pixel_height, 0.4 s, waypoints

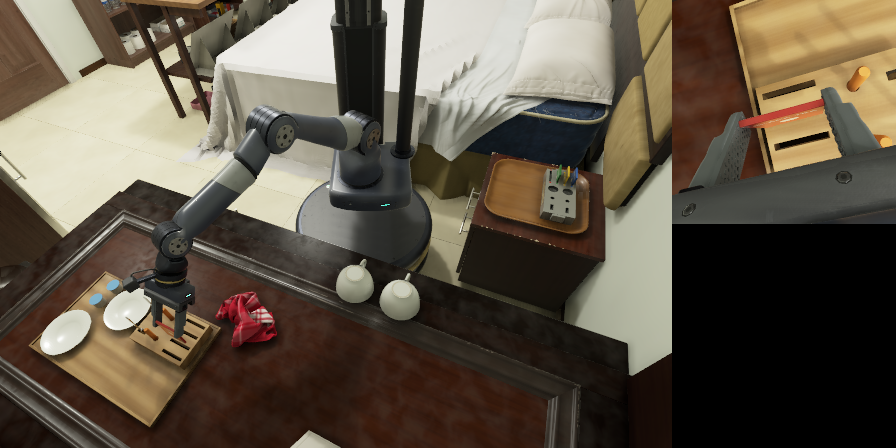R -460 759 364, -25 82 -52, -90 1 44, 59. Base. Camera 996, -6 75 65, 100 8 0

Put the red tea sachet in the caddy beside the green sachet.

R220303290500481500496 B500500500
